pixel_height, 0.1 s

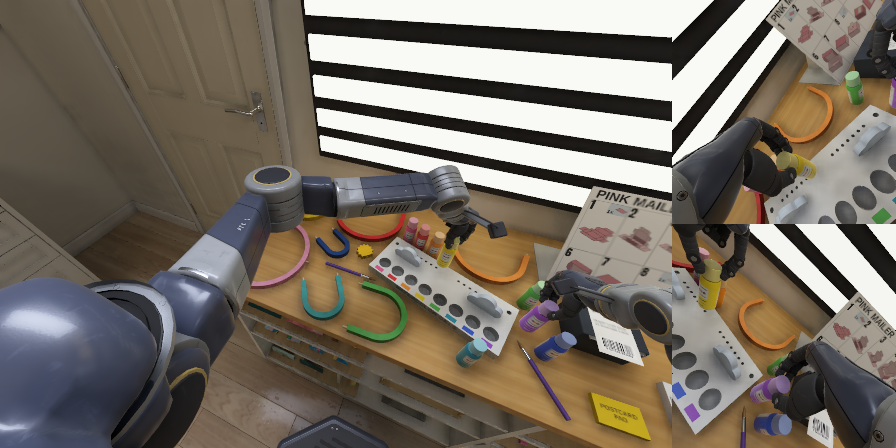R 455 515 252, 0 100 0, 36 0 93, 20, tips 14 29 124, 24 64 125, 6 63 125, -10 43 56, -22 42 51. L 296 497 420, 0 100 -1, -80 0 -60, 19, tips 16 -30 124, 24 -64 125, 6 -65 125, -10 -43 56, -22 -42 51. Base. Camera 655, 0 72 70, 100 0 0

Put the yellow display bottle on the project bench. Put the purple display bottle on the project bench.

R550311115500500499485t503521493i498488497m499492497r500500500l501500500 L458234142501488499485t503475491i498513496m500512495r500500500l501501501
